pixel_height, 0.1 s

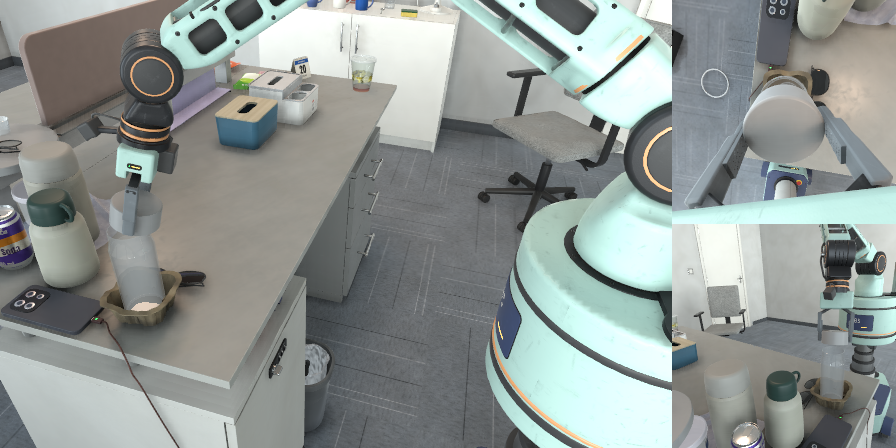R -285 411 616, -26 97 -2, -7 0 100, 71. Camera 613, 3 56 83, 100 -5 0

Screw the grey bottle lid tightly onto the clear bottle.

R135213200500500500487
